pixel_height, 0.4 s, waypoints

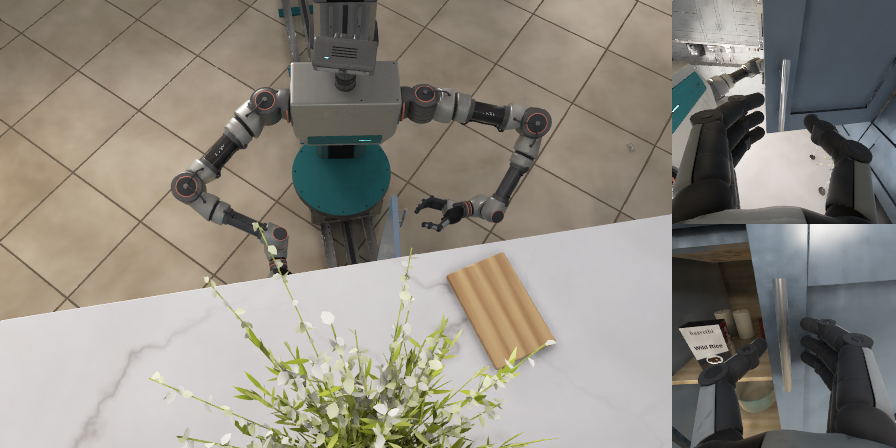R -153 1613 415, 17 0 -99, -99 -1 -17, 38, tips 0 -29 145, 23 27 147, 0 27 147, -23 27 147. L 319 1632 768, -96 -13 -23, 23 0 -97, 46, tips 0 33 145, 23 -30 146, 0 -31 147, -23 -31 147. Base. Camera 1790, 1 91 41, 100 -1 0

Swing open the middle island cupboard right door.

R284312177500500500486t500507500i500492500m500492500r500492500 L422215158500500500501t500501499i500500500m500501500r500500500 B500500500
